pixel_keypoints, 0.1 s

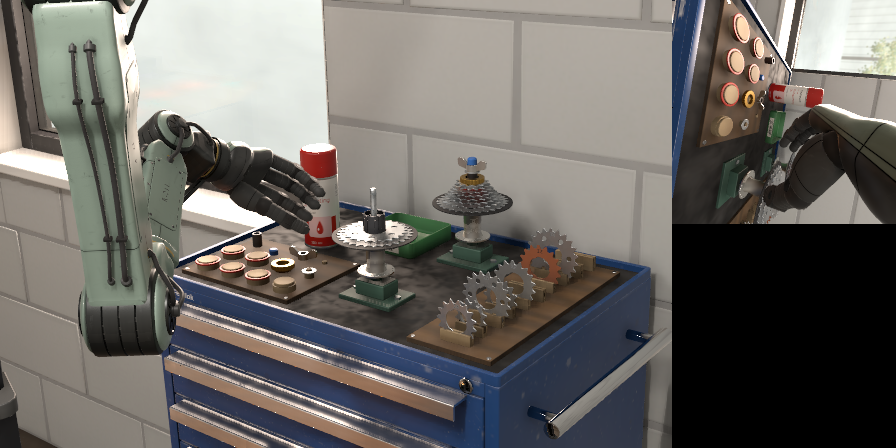R -53 -11 1662, 83 54 10, 8 -29 95, 68, tips 19 12 149, 27 96 150, 5 101 150, -16 101 146. Base. Camera 656, -5 -94 -33

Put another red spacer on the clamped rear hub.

R392427504454504510458481503t500506500i500496500m500493500r500495500
